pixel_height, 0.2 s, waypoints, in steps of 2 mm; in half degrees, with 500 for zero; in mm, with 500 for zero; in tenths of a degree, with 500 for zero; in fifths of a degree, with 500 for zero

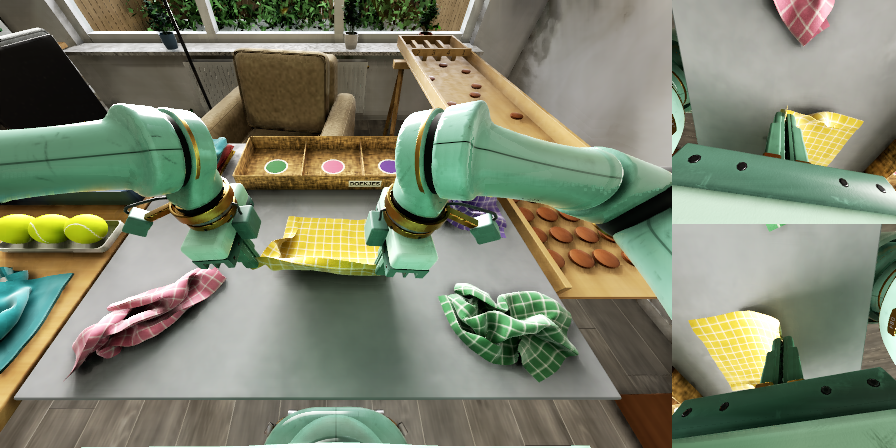R 75 326 172, -10 99 0, 0 0 -100, 2. L -144 333 188, 10 99 0, 0 0 100, 2. Base. Head 0 52. Camera 1206, 0 78 62, 100 0 0

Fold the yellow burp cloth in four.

R382279434493500500498 L249270431493501500498 B500500500 E500500
